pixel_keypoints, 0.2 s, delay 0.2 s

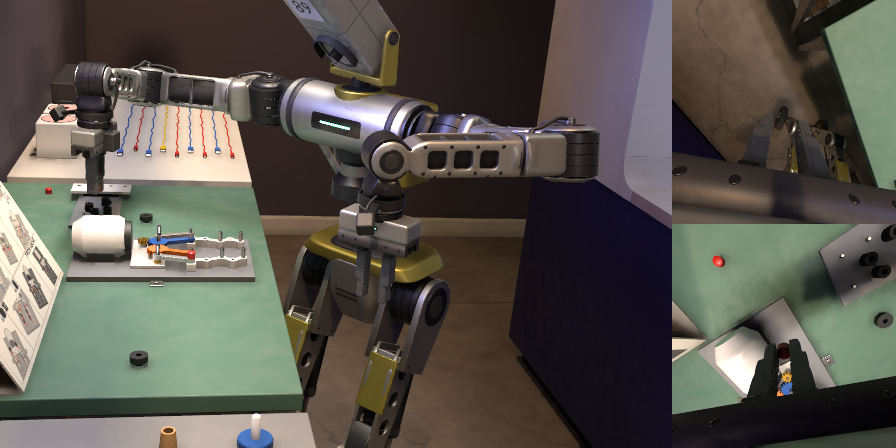R -469 -73 1690, -8 94 33, 15 -31 94, 14. L 56 99 1291, -7 94 33, -86 -23 47, 26. Base. Camera 1547, 7 -94 -33

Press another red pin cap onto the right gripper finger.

R312366480310460483314454479 L543485500 B500500500
